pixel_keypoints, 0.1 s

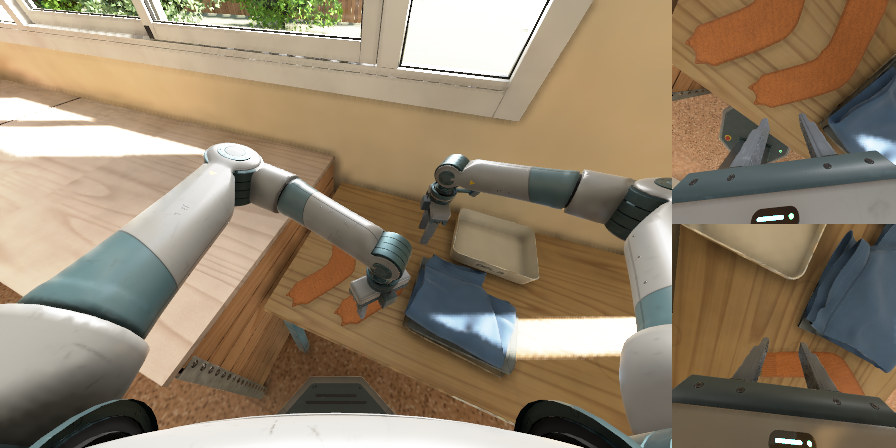R 305 32 779, 0 66 75, -18 74 -65, 56. L 98 229 611, 0 66 75, 91 -32 28, 56. Base. Head 0 49. Camera 727, 0 -65 -76

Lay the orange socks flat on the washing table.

R597476498585500499587525499 L541595498546615499522632498 B511521542
